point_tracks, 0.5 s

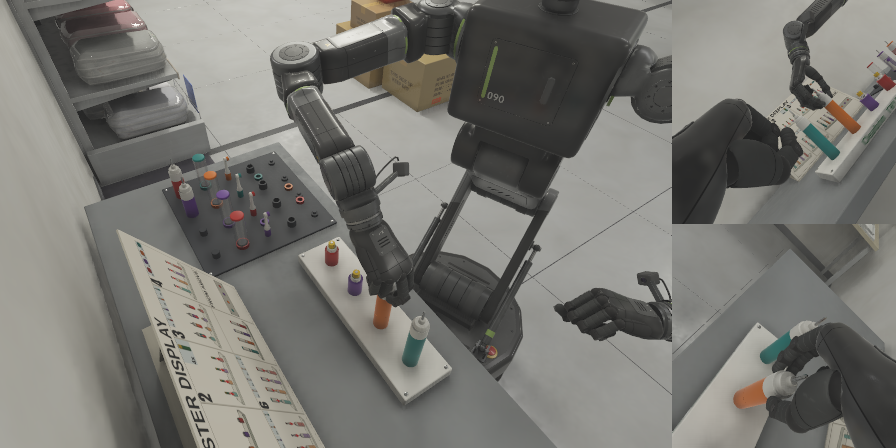R 88 111 741, -2 69 72, 60 59 -54, 23, tips 15 28 124, 24 66 125, 7 66 125, -10 40 61, -21 40 55. L 375 173 711, -80 49 35, 60 65 46, 0, tips 35 -65 102, 21 -42 64, 6 -40 64, -10 -38 59, -22 -37 55. Base. Camera 741, 2 -70 -72
0: (393.9, 241.2, 0.655)
1: (377.2, 278.4, 0.753)
2: (393.7, 294.8, 0.730)
3: (0.015, 0.028, 0.124)
4: (0.024, 0.066, 0.125)
5: (0.007, 0.066, 0.125)
6: (-0.010, 0.040, 0.061)
7: (-0.021, 0.040, 0.055)
10: (632.7, 295.6, 0.669)
11: (560.0, 329.2, 0.715)
12: (555.8, 322.8, 0.706)
13: (0.035, -0.065, 0.102)
14: (0.021, -0.042, 0.064)
15: (0.006, -0.040, 0.064)
16: (-0.010, -0.038, 0.059)
17: (-0.022, -0.037, 0.055)
base: (0.000, 0.000, 0.000)

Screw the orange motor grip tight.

0: (393.6, 240.6, 0.655)
1: (385.6, 279.9, 0.751)
2: (385.0, 292.7, 0.732)
3: (0.017, 0.045, 0.119)
4: (0.023, 0.058, 0.123)
5: (0.005, 0.058, 0.122)
6: (-0.010, 0.041, 0.057)
7: (-0.021, 0.041, 0.052)
10: (632.6, 295.6, 0.669)
11: (560.1, 329.3, 0.716)
12: (555.8, 322.9, 0.707)
13: (0.035, -0.065, 0.101)
